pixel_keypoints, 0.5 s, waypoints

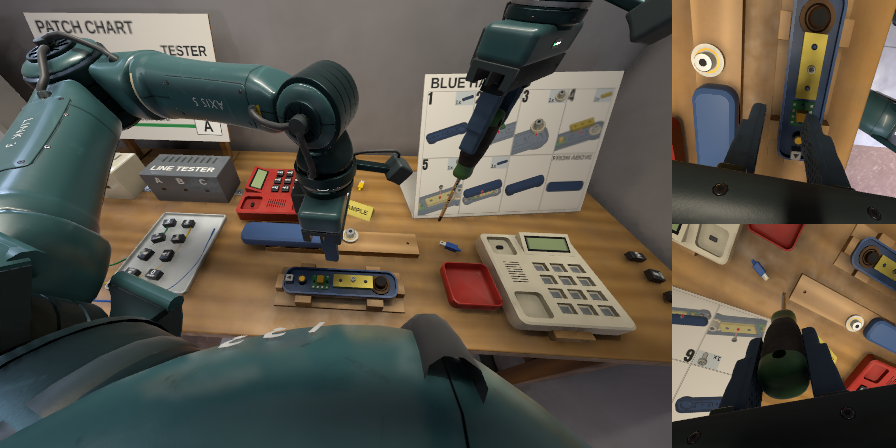R 196 -117 307, -1 66 75, -80 44 -40, 32. L -3 32 361, 6 67 74, -17 74 -65, 31. Base. Head 21 48. Camera 397, 0 -67 -74

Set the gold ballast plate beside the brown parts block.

R746181615684343558674347611 L523486494517585497517543499 B500500500
